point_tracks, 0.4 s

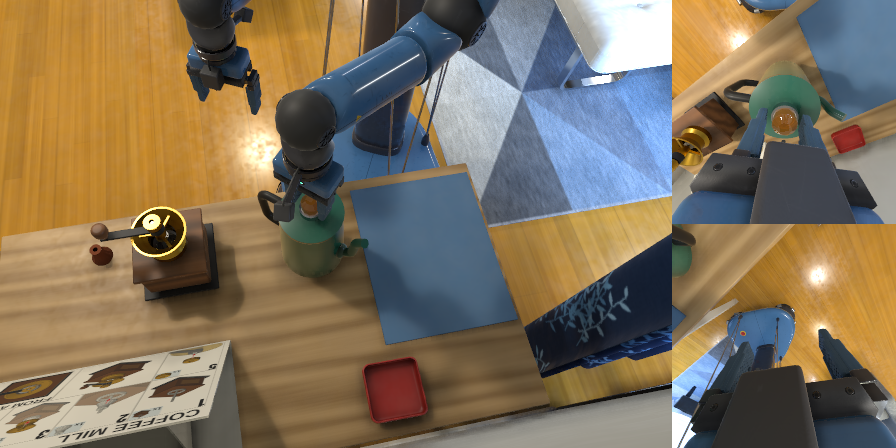R -202 -238 952, -3 42 91, -96 -26 10, 94. L -42 -36 824, -2 42 91, 86 47 -20, 47. Base. Camera 1739, 2 -42 -91
0: (216.6, 51.5, 0.843)
1: (256.9, 104.9, 0.947)
2: (200.5, 90.4, 0.958)
10: (307.1, 162.9, 0.715)
11: (326.5, 210.8, 0.818)
12: (292.1, 191.9, 0.831)
base: (0.000, 0.000, 0.000)

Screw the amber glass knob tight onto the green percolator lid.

0: (216.8, 51.2, 0.843)
1: (257.1, 104.7, 0.947)
2: (200.6, 90.2, 0.957)
10: (307.6, 162.9, 0.713)
11: (329.4, 205.2, 0.820)
12: (289.8, 197.4, 0.825)
